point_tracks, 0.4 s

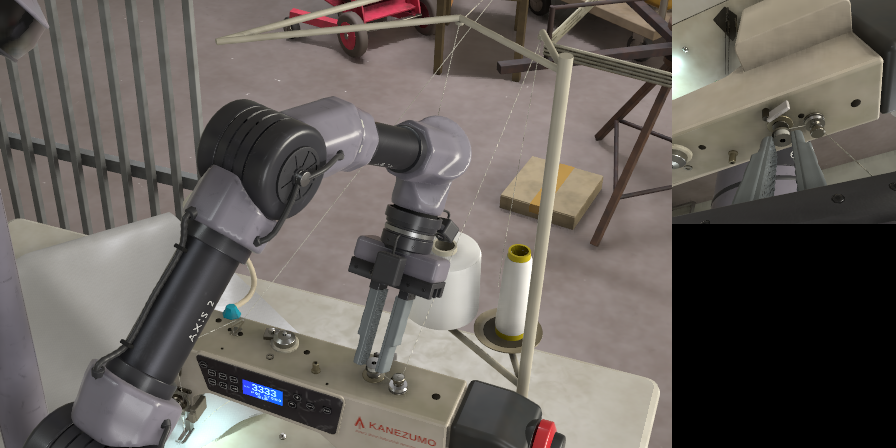R 47 166 1365, -26 96 13, 87 29 -40, 19. Camera 1182, 0 -81 -58
0: (398.8, 265.0, 1.350)
1: (358.9, 352.0, 1.373)
2: (386.5, 362.6, 1.357)

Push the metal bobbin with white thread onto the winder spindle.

0: (398.0, 272.4, 1.356)
1: (364.9, 361.5, 1.375)
2: (379.1, 367.0, 1.367)
